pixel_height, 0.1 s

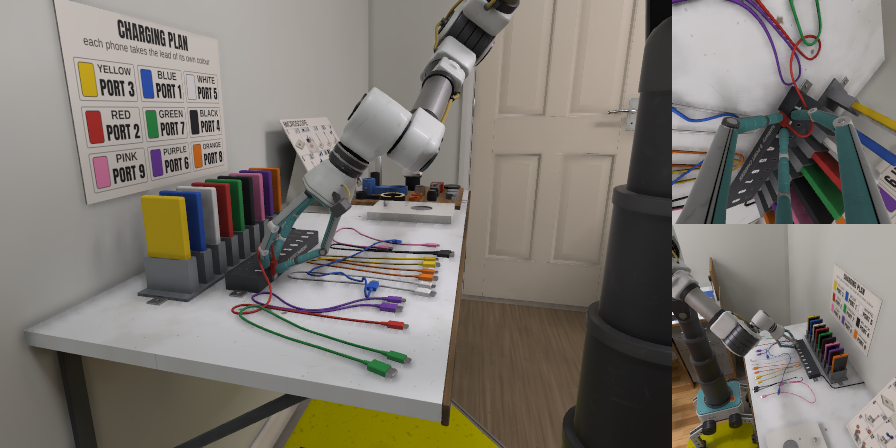R -107 249 710, -58 81 13, -78 -59 22, 19, tips 0 -8 201, 15 11 201, -18 10 200. Base. Camera 286, 0 25 97, 100 2 0

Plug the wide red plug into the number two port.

R271261036500500500485t500507498i500500500m501497499 B500500500
